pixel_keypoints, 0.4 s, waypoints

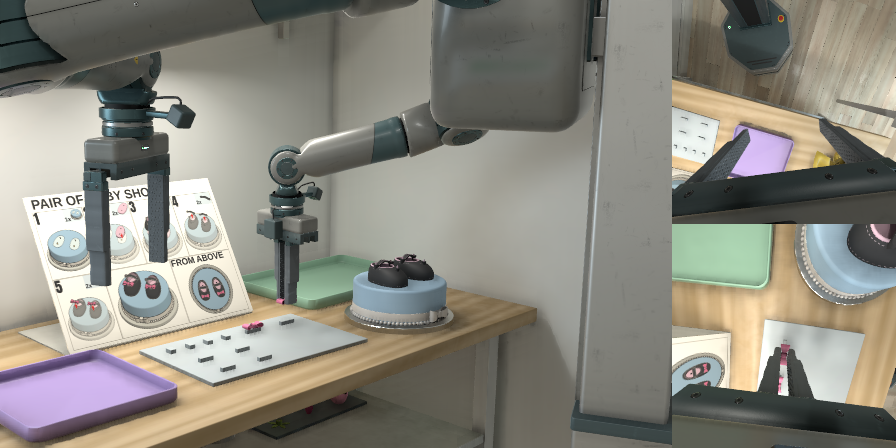R -96 142 1834, -1 98 21, 69 16 -70, 12. L -265 51 1213, -2 98 19, -33 17 -93, 128. Base. Camera 549, 2 -98 -19

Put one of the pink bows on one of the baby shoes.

R510462502506551500515554503 L294421500264577500324541500 B500500500
